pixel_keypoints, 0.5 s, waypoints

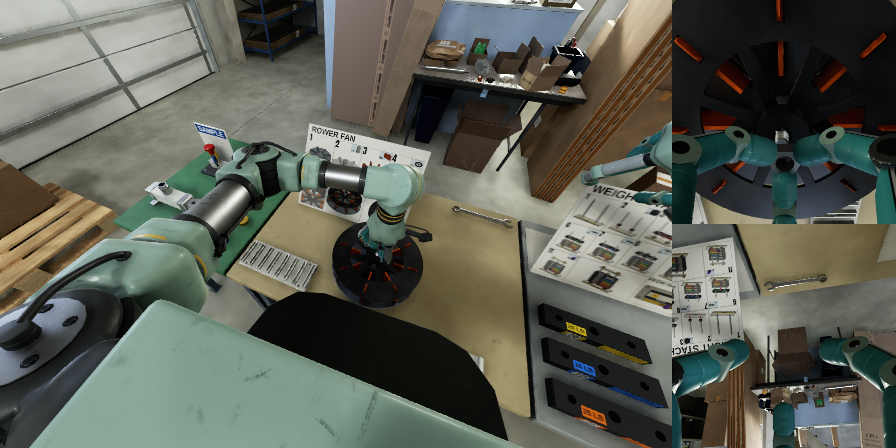R 458 -75 354, 28 10 96, -50 -84 23, 60, tips 0 -38 146, 33 19 146, -33 19 146. L 120 70 614, 1 60 80, 9 79 -60, 14, tips 0 16 132, 13 -7 132, -13 -7 132. Base. Head 19 52. Camera 675, 0 -61 -79

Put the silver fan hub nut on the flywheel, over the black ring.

R878378500808461498766397501t500501500i500499500m501499500 L549498508543542514541533499t500496497i493504496m506504496 B500500500
